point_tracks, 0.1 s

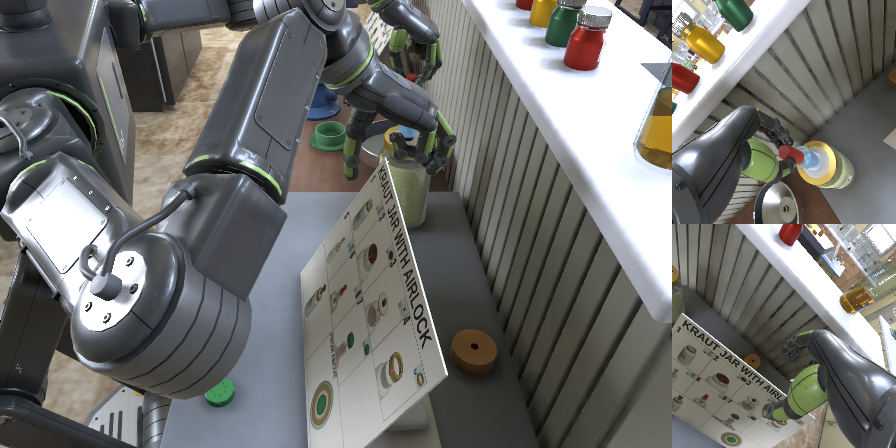R 66 -69 620, -1 77 64, 98 -13 17, 80, tips 15 -1 124, 24 94 126, 6 94 125, -10 40 66, -21 39 59. L 138 -268 965, 0 77 64, -98 -12 14, 16, tips 15 -31 124, 24 -61 125, 6 -63 125, -10 -43 56, -22 -42 51. Base. Camera 1540, 0 -77 -64
0: (399.6, 67.5, 0.543)
1: (349.7, 169.7, 0.612)
2: (431.1, 160.1, 0.628)
3: (0.015, -0.001, 0.124)
4: (0.024, 0.094, 0.126)
5: (0.006, 0.094, 0.125)
6: (-0.010, 0.040, 0.066)
7: (-0.021, 0.039, 0.059)
10: (417.2, 9.7, 0.887)
11: (400.8, 76.0, 0.967)
12: (420.2, 77.6, 0.962)
13: (0.015, -0.031, 0.124)
14: (0.024, -0.061, 0.125)
15: (0.006, -0.063, 0.125)
16: (-0.010, -0.043, 0.056)
17: (-0.022, -0.042, 0.051)
base: (0.000, 0.000, 0.000)

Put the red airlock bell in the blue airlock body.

0: (399.2, 67.3, 0.543)
1: (349.5, 169.6, 0.611)
2: (430.8, 159.9, 0.628)
4: (0.023, 0.094, 0.126)
5: (0.006, 0.095, 0.125)
7: (-0.021, 0.039, 0.060)
10: (418.8, 11.1, 0.888)
11: (406.6, 77.4, 0.968)
12: (418.0, 78.2, 0.965)
13: (0.016, -0.040, 0.122)
14: (0.023, -0.055, 0.123)
15: (0.006, -0.059, 0.124)
16: (-0.010, -0.044, 0.055)
17: (-0.021, -0.042, 0.051)
